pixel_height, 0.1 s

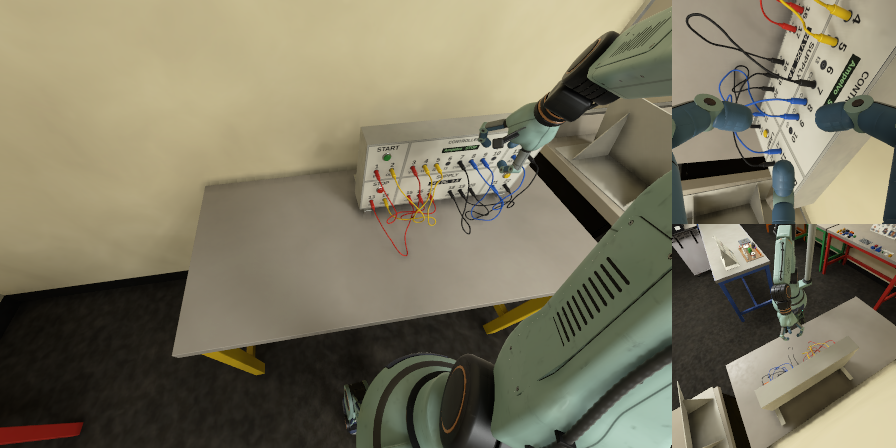R 395 400 503, 0 91 41, 3 -41 91, 50, tips 0 -33 134, 29 16 134, -29 16 134. Base. Head -9 54. Camera 762, 0 81 58, 100 0 0

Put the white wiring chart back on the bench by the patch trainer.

R497151362500500500501t500501500i500500501m500500501 B500472500 E501500
